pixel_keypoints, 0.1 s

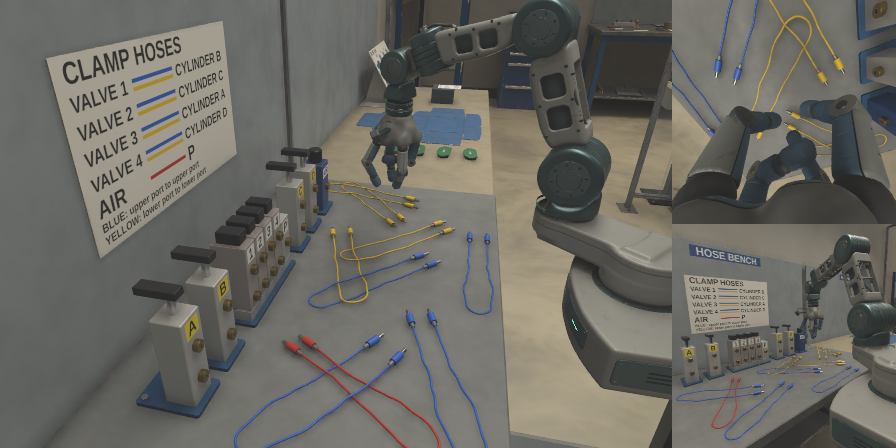R 138 -108 1161, 0 86 51, -17 -50 85, 17, tips 0 -18 158, 41 0 158, 0 18 157, 23 0 99. Base. Camera 606, -1 -89 -46

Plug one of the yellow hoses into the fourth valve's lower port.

R552368503549443506550434501t500500500i500500500m500500500r500500500 B500500500
